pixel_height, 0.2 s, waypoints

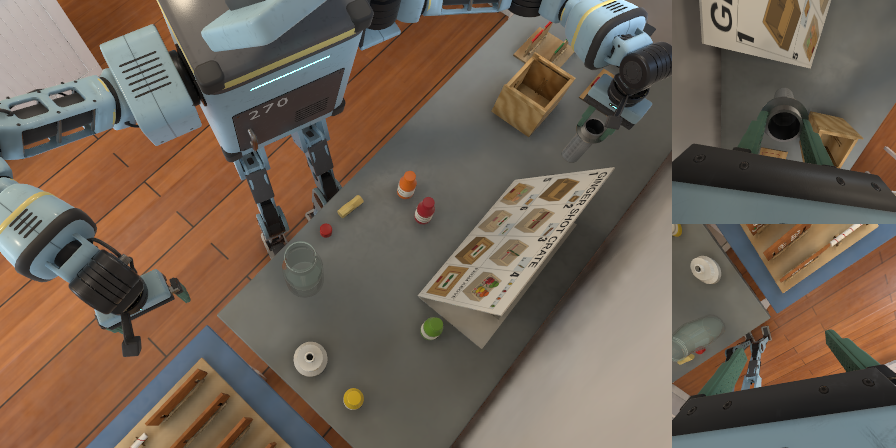R -329 911 187, 0 100 0, -88 0 -47, 110. L 575 968 612, 0 100 0, -74 0 67, 45. Base. Camera 1219, 0 93 37, 100 0 0

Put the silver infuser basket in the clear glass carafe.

L585120270500500501490 B500500500
